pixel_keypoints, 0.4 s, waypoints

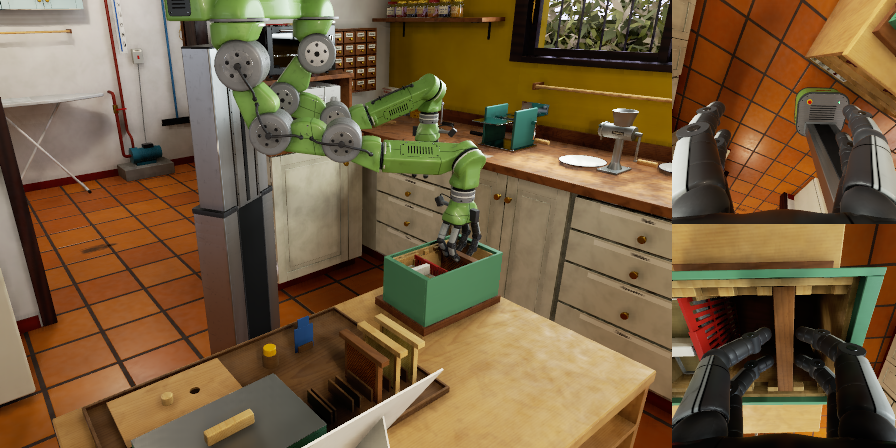R 321 76 1355, 1 93 38, 82 -22 52, 26, tips 18 -21 147, 18 21 146, -18 21 146, -18 -21 146. L 295 -185 1687, 1 93 38, -40 35 -85, 126, tips 18 74 147, 18 -74 147, -18 -74 147, -18 74 147. Base. Camera 725, -1 -93 -38

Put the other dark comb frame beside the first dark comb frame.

R623452481615520483625515480t500500500i500500500m500500500r500501500 L590361500 B500500500
